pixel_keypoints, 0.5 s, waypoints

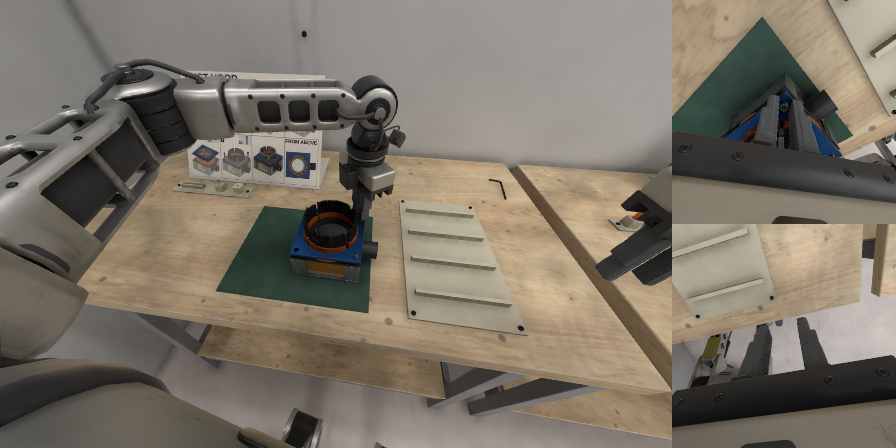R 348 55 264, 0 71 71, 99 12 -11, 30. L 52 -28 473, 0 71 71, 47 62 -62, 13. Base. Head 17 45. Camera 403, 0 -71 -71

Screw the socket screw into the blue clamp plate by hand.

R895441498 L529402500531478524515479476 B500500500
